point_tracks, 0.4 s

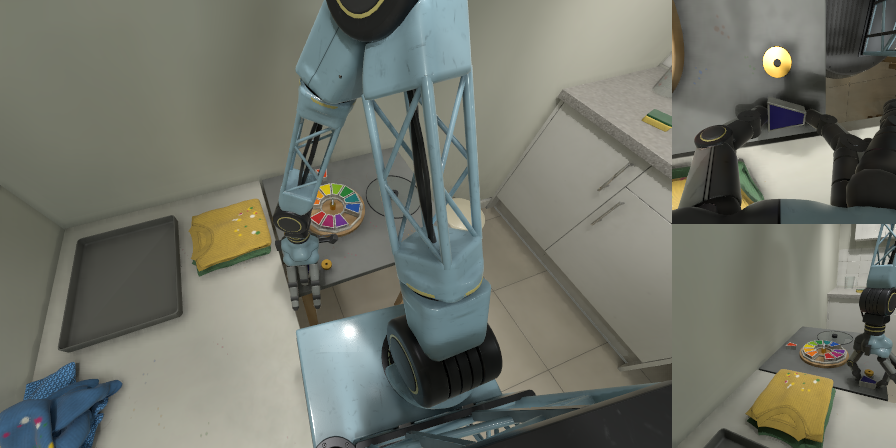R -96 133 871, 0 59 81, 11 80 -59, 48, tips 0 -33 178, 30 125 157, 0 38 181, -30 122 159. Camera 824, 0 -56 -83
0: (299.8, 245.7, 0.775)
1: (303.3, 256.6, 0.891)
2: (304.3, 276.4, 0.851)
3: (0.000, -0.033, 0.178)
4: (0.030, 0.125, 0.157)
5: (0.000, 0.038, 0.181)
6: (-0.030, 0.122, 0.159)

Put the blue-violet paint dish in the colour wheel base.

0: (298.8, 241.6, 0.756)
1: (302.6, 255.3, 0.869)
2: (303.4, 271.0, 0.838)
3: (0.000, -0.028, 0.177)
5: (0.000, 0.032, 0.179)
6: (-0.030, 0.125, 0.157)
